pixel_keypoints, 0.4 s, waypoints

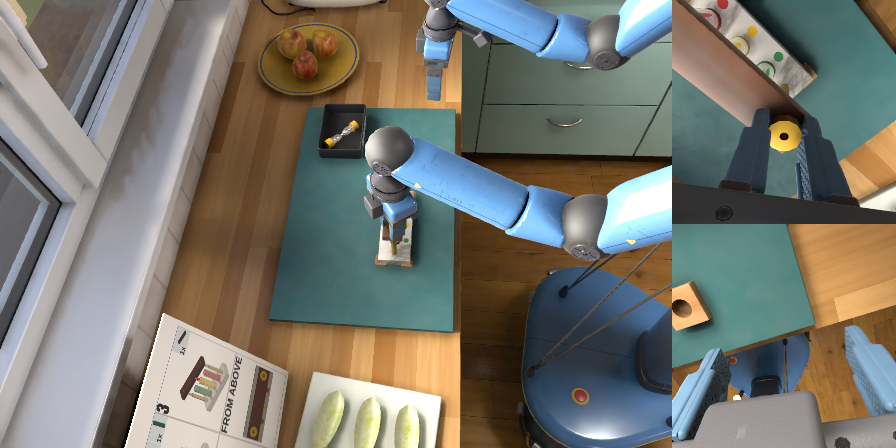R 221 -318 1251, 11 52 85, 26 -84 48, 94. L 106 3 1077, 11 52 85, 44 74 -51, 24. Camera 1066, -11 -52 -85

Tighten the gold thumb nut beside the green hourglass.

R602214500 L554446500557508505554494494
